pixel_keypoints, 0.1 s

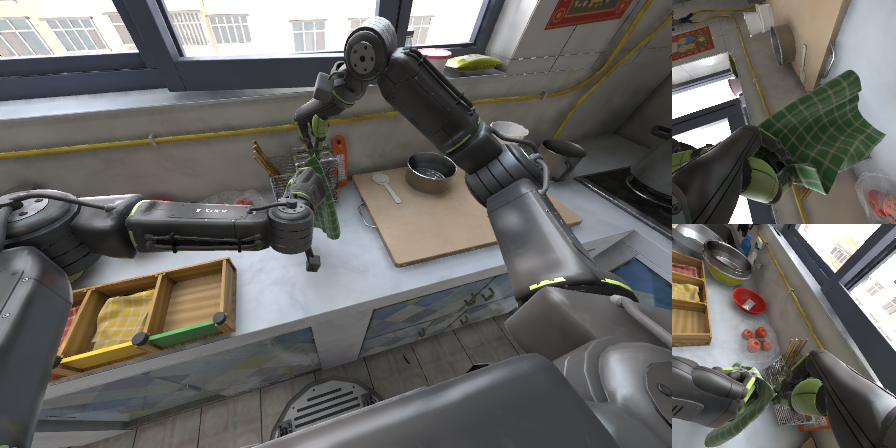R -46 -158 504, 0 66 75, -86 -39 34, 0, tips 15 42 126, 25 48 125, 7 49 126, -10 43 56, -22 42 51. L -101 -80 542, -60 -24 76, -76 49 -44, 0, tips 16 -42 121, 23 -55 124, 5 -56 123, -10 -40 62, -21 -39 56. Base. Head -15 48. Camera 599, 0 -67 -74

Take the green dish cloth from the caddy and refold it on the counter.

R474307500t503527489i495489495m498488493r500500500l501499501 L484465505t501491497i499505498m500504498r500500497l500500498 B500500500 E499500
